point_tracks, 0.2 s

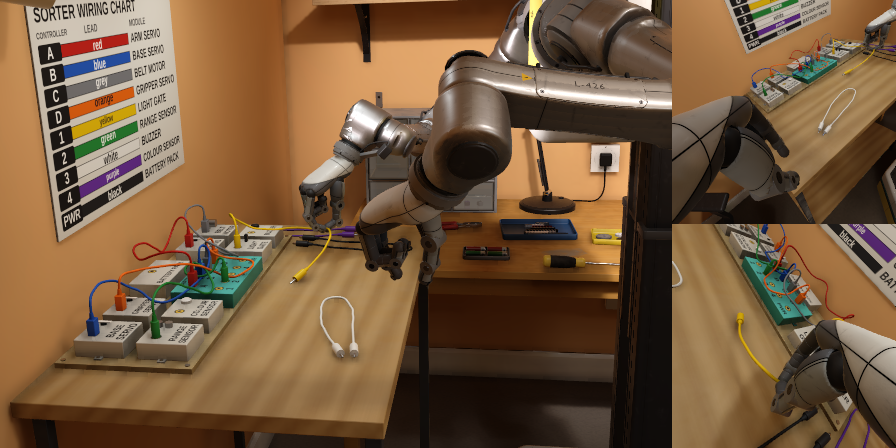R -22 12 1680, 4 96 29, -91 15 -38, 0, tips 19 46 123, 19 57 124, 7 49 67, -11 47 60. L 89 57 1000, 20 81 55, 87 11 -48, 10, tips 15 -32 134, 16 -70 135, 7 -47 80, -11 -43 71. Base. Camera 545, -4 -96 -28
0: (321.4, 170.9, 1.645)
1: (328.6, 228.1, 1.683)
2: (319.5, 229.6, 1.676)
3: (0.019, 0.046, 0.123)
4: (0.019, 0.057, 0.124)
5: (0.007, 0.049, 0.067)
6: (-0.011, 0.047, 0.060)
10: (392.3, 186.8, 0.934)
11: (420.5, 271.9, 0.993)
12: (397.4, 268.5, 1.007)
13: (0.015, -0.032, 0.134)
14: (0.016, -0.070, 0.135)
15: (0.007, -0.047, 0.080)
16: (-0.011, -0.043, 0.071)
base: (0.000, 0.000, 0.000)

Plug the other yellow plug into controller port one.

0: (327.1, 180.2, 1.639)
1: (334.0, 237.3, 1.678)
2: (325.6, 239.3, 1.668)
3: (0.020, 0.058, 0.118)
4: (0.021, 0.046, 0.118)
5: (0.007, 0.048, 0.068)
10: (392.5, 186.5, 0.934)
11: (420.9, 271.7, 0.993)
12: (397.4, 268.2, 1.007)
13: (0.016, -0.032, 0.134)
16: (-0.011, -0.044, 0.072)
